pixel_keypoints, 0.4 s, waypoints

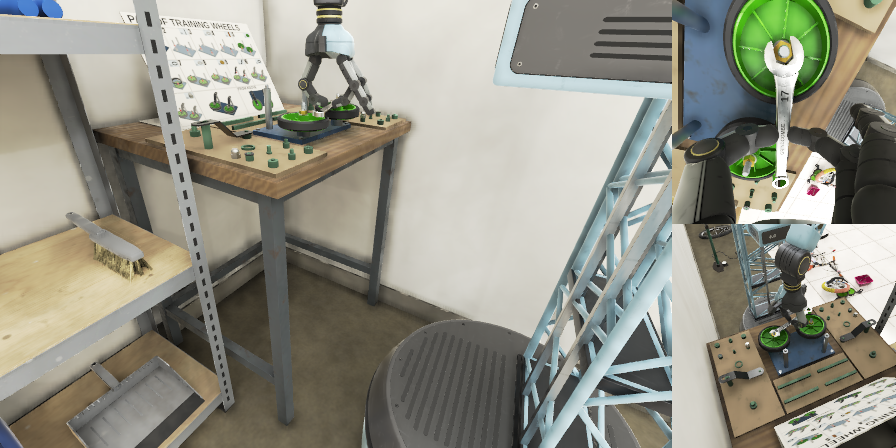R -14 -300 816, 1 88 47, 97 12 -23, 9, tips 0 -19 158, 30 95 176, 0 14 161, -30 106 172. Base. Camera 1012, 3 -87 -49

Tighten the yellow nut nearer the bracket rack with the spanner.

R493238496490318495497319497t500509494i500500500m500488493r500502499
